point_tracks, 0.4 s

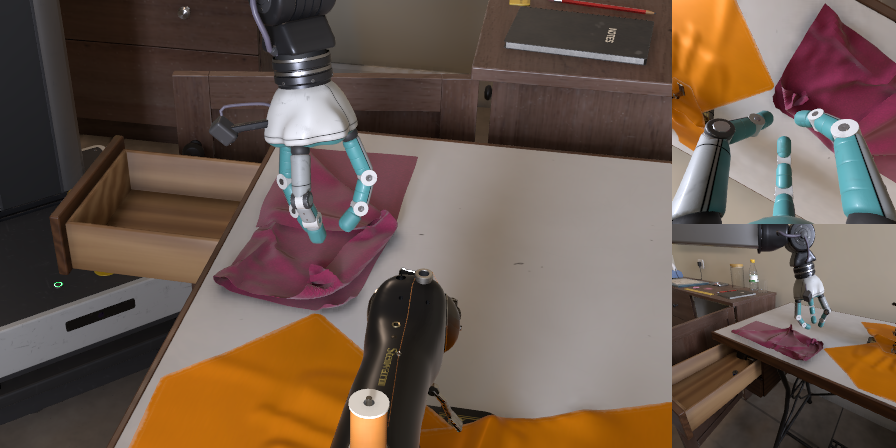R -12 -2 1130, 13 95 30, 31 -32 89, 30, tips 0 -23 147, 20 11 146, -20 12 146. Camera 1458, 0 -84 -54
0: (307.6, 109.8, 1.095)
1: (315.7, 228.9, 1.108)
2: (330.6, 213.7, 1.153)
3: (0.000, -0.023, 0.147)
4: (0.020, 0.011, 0.146)
5: (-0.020, 0.012, 0.146)

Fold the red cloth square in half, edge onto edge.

0: (282.2, 91.4, 1.140)
1: (280.9, 199.8, 1.181)
2: (301.4, 188.6, 1.205)
3: (0.000, -0.017, 0.145)
4: (0.014, 0.008, 0.144)
5: (-0.014, 0.008, 0.144)
